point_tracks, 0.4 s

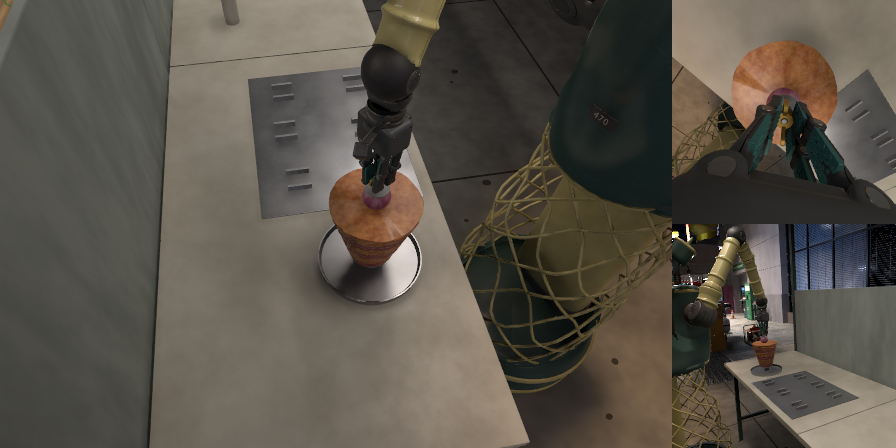R 80 -90 868, 0 58 82, -64 -62 44, 16. Base. Camera 966, 0 -58 -82
0: (383.2, 126.8, 0.770)
1: (384.5, 180.4, 0.860)
2: (371.3, 169.2, 0.876)
base: (0.000, 0.000, 0.000)

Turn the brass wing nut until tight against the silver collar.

0: (383.5, 126.6, 0.770)
1: (377.2, 178.5, 0.862)
2: (378.8, 170.6, 0.873)
